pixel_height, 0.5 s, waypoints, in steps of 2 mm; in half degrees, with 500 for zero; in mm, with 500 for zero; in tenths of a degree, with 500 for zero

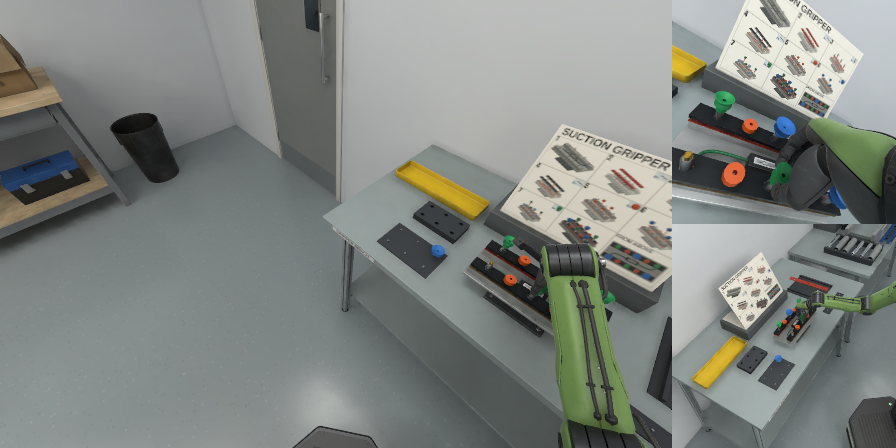R 495 602 331, 0 100 -1, 90 0 44, 19, tips 15 30 124, 24 64 125, 7 64 125, -10 42 56. Base. Camera 1597, 0 74 67, 100 0 0

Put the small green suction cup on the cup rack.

R537278512500499500485t504533485i497484494m499484493r500500500 B500500500
